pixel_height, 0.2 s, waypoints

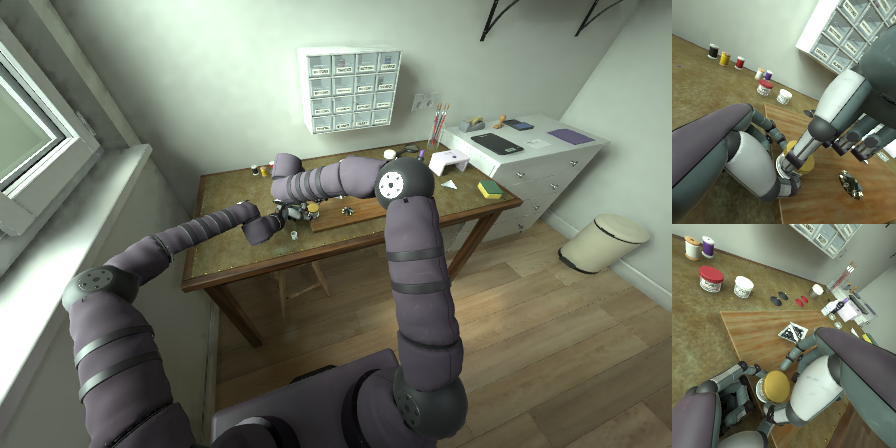R -89 567 655, -1 100 0, 60 0 80, 32, tips 15 8 140, 15 76 140, 7 35 80, -9 32 70, -22 32 62. L -96 597 657, 84 42 35, 39 0 -92, 23, tips 11 -12 140, 17 -61 141, 7 -38 65, -10 -37 57, -23 -36 51. Camera 628, 0 71 70, 100 0 0

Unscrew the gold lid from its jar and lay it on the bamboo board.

R312206055500506499501t500500500i500501500m500500500r500500500l500500500 L310211029500500501485t498479497i501522492m500500500r500500500l500501501
